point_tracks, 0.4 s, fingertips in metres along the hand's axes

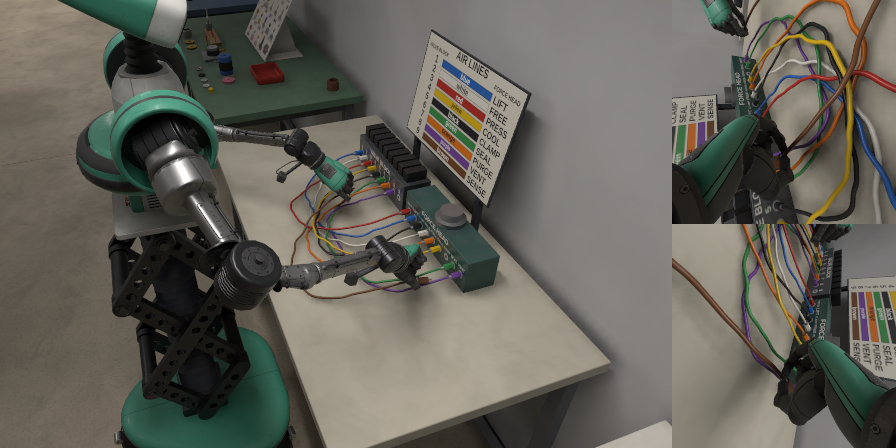R 199 141 1329, 59 66 46, -4 -55 83, 0, tips 18 35 106, 19 56 108, 7 45 63, -10 43 56, -22 42 51. L 27 -90 1628, 41 34 84, -64 -55 54, 0, tips 17 -36 106, 21 -56 109, 6 -45 63, -10 -43 56, -22 -42 51. Base. Camera 982, 0 -79 -61
0: (389.8, 249.7, 1.274)
1: (417.5, 283.8, 1.321)
2: (416.2, 278.5, 1.338)
3 thumb: (0.018, 0.035, 0.106)
4 index: (0.019, 0.056, 0.108)
5 middle: (0.007, 0.045, 0.063)
6 ring: (-0.010, 0.043, 0.056)
7 little: (-0.022, 0.042, 0.051)
10: (326.9, 175.9, 1.527)
11: (341.8, 190.9, 1.633)
12: (346.1, 194.4, 1.623)
13 thumb: (0.017, -0.036, 0.106)
14 index: (0.021, -0.056, 0.109)
15 middle: (0.006, -0.045, 0.063)
16 ring: (-0.010, -0.043, 0.056)
17 little: (-0.022, -0.042, 0.051)
base: (0.000, 0.000, 0.000)

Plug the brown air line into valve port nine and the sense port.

0: (397.8, 236.8, 1.321)
1: (422.9, 266.2, 1.382)
2: (419.6, 261.6, 1.398)
3 thumb: (0.019, 0.044, 0.102)
4 index: (0.021, 0.047, 0.103)
6 ring: (-0.010, 0.043, 0.055)
7 little: (-0.021, 0.041, 0.051)
10: (352.4, 178.0, 1.529)
11: (369.5, 195.5, 1.627)
12: (372.6, 199.9, 1.614)
13 thumb: (0.019, -0.045, 0.102)
14 index: (0.021, -0.047, 0.103)
15 middle: (0.006, -0.044, 0.063)
17 little: (-0.022, -0.042, 0.052)
